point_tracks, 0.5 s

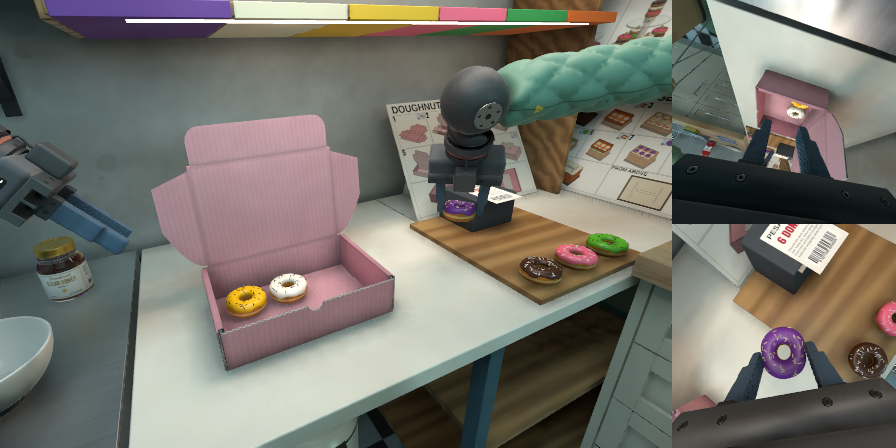R 223 -33 635, 17 65 74, 95 8 -29, 55. L -260 15 416, 64 59 49, -43 -25 87, 33. Base. Camera 354, -4 -91 -40
0: (465.8, 151.7, 0.546)
1: (437.2, 203.4, 0.646)
2: (481.3, 206.1, 0.624)
10: (2.8, 168.2, 0.357)
11: (117.6, 229.5, 0.440)
12: (112.7, 242.2, 0.393)
base: (0.000, 0.000, 0.000)

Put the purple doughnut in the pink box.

0: (404.8, 157.9, 0.522)
1: (384.4, 210.9, 0.622)
2: (428.2, 213.8, 0.601)
10: (2.7, 168.3, 0.357)
11: (117.5, 229.6, 0.439)
12: (112.6, 242.3, 0.393)
